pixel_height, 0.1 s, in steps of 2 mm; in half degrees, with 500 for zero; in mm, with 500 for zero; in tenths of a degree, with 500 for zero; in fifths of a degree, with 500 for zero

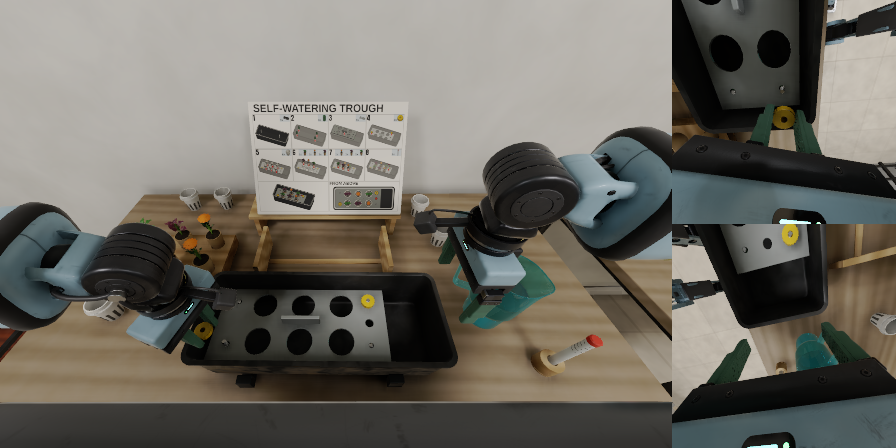R 203 367 213, 0 100 0, 0 0 100, 99. L -235 442 166, 0 100 0, -31 0 -95, 28. Base. Head 0 46. Camera 1408, 0 72 70, 100 0 0

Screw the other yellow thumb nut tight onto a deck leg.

R455284521 L210330483500491499472 B500500500
